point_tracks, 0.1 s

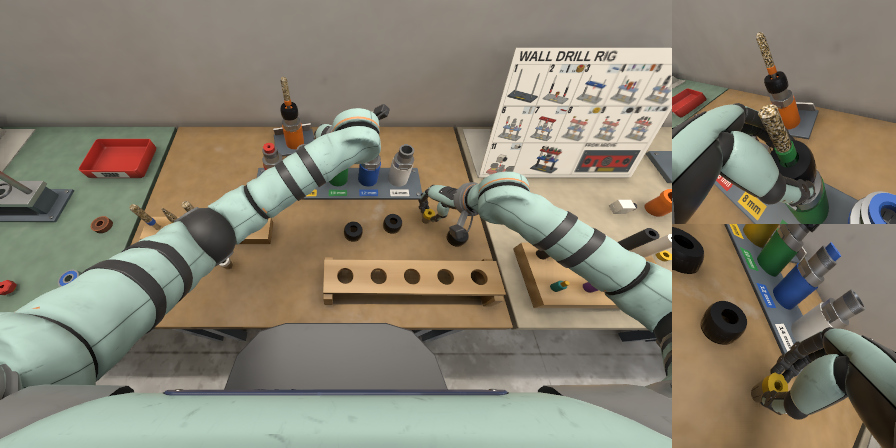R 226 -26 651, 0 48 88, -50 -76 42, 17, tips 13 24 105, 19 53 105, 5 55 105. L 3 -184 636, 26 9 96, 84 48 -26, 40, tips 13 -10 105, 20 -62 105, 5 -63 105. Base. Head 0 56. Camera 1394, 0 -48 -87
0: (446.6, 181.5, 0.546)
1: (433.5, 217.9, 0.643)
2: (423.6, 206.4, 0.659)
3: (0.013, 0.024, 0.105)
4: (0.019, 0.053, 0.105)
5: (0.005, 0.055, 0.105)
10: (320.8, 122.7, 0.520)
11: (347.1, 150.4, 0.628)
12: (325.9, 140.2, 0.644)
13: (0.013, -0.010, 0.105)
14: (0.020, -0.062, 0.105)
15: (0.005, -0.063, 0.105)
base: (0.000, 0.000, 0.000)
head: (0.000, 0.979)

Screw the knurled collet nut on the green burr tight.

0: (446.4, 181.3, 0.546)
1: (431.3, 215.4, 0.646)
2: (425.4, 208.6, 0.656)
3: (0.014, 0.041, 0.100)
4: (0.019, 0.047, 0.103)
5: (0.006, 0.046, 0.101)
10: (311.4, 116.8, 0.530)
11: (340.8, 151.2, 0.628)
12: (330.9, 139.6, 0.646)
13: (0.013, -0.023, 0.103)
14: (0.019, -0.054, 0.104)
15: (0.005, -0.055, 0.103)
